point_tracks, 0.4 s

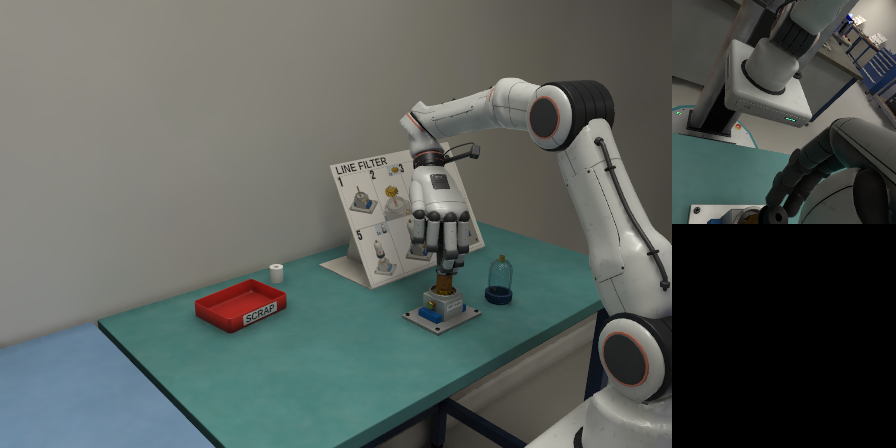R 222 78 1270, -2 95 30, 15 30 -94, 19, tips 22 46 176, 34 84 178, 9 87 178, -14 57 91, -30 56 81. Base. Camera 614, 0 -94 -33
0: (448.5, 204.5, 1.233)
1: (441.3, 257.9, 1.288)
2: (447.3, 264.7, 1.252)
3: (0.022, 0.046, 0.176)
4: (0.034, 0.084, 0.178)
5: (0.009, 0.087, 0.178)
6: (-0.014, 0.057, 0.091)
7: (-0.030, 0.056, 0.081)
base: (0.000, 0.000, 0.000)

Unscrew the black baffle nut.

0: (446.6, 205.4, 1.231)
1: (439.0, 260.9, 1.275)
2: (449.6, 262.9, 1.263)
3: (0.024, 0.069, 0.169)
4: (0.032, 0.071, 0.174)
5: (0.008, 0.074, 0.172)
6: (-0.014, 0.058, 0.084)
7: (-0.030, 0.058, 0.076)
